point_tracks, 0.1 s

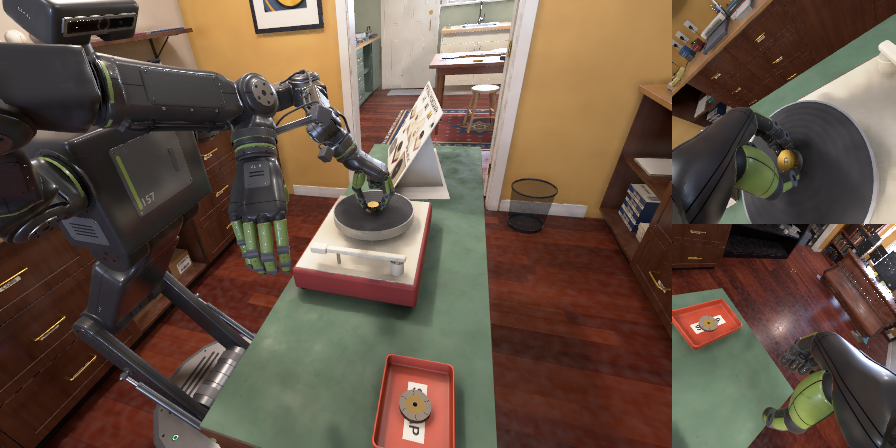R -82 39 510, 9 83 54, 11 53 -84, 59, tips 15 9 124, 21 84 125, 4 84 125, -13 84 122, -27 83 111. L 91 -49 829, 9 83 55, -99 0 16, 21, tips 16 -28 124, 23 -64 125, 6 -65 124, -10 -40 64, -21 -39 57. Base. Camera 1377, -9 -83 -55
0: (265.0, 176.7, 0.445)
1: (281.7, 233.9, 0.544)
2: (280.5, 265.4, 0.477)
3: (0.015, 0.009, 0.124)
4: (0.021, 0.084, 0.125)
5: (0.004, 0.084, 0.125)
6: (-0.013, 0.084, 0.122)
7: (-0.027, 0.083, 0.111)
10: (370.3, 157.6, 0.762)
11: (363.5, 203.2, 0.832)
12: (380.3, 203.1, 0.825)
13: (0.016, -0.028, 0.124)
14: (0.023, -0.064, 0.125)
15: (0.006, -0.065, 0.124)
16: (-0.010, -0.040, 0.064)
17: (-0.021, -0.039, 0.057)
base: (0.000, 0.000, 0.000)

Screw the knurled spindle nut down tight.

0: (265.4, 176.8, 0.446)
1: (281.9, 233.9, 0.544)
2: (280.8, 265.4, 0.478)
3: (0.015, 0.010, 0.124)
5: (0.004, 0.083, 0.125)
6: (-0.013, 0.085, 0.122)
7: (-0.028, 0.087, 0.110)
10: (370.6, 156.9, 0.763)
11: (367.4, 201.8, 0.834)
12: (376.9, 203.6, 0.823)
13: (0.016, -0.039, 0.121)
14: (0.023, -0.059, 0.124)
15: (0.006, -0.060, 0.123)
16: (-0.010, -0.040, 0.061)
17: (-0.020, -0.040, 0.055)
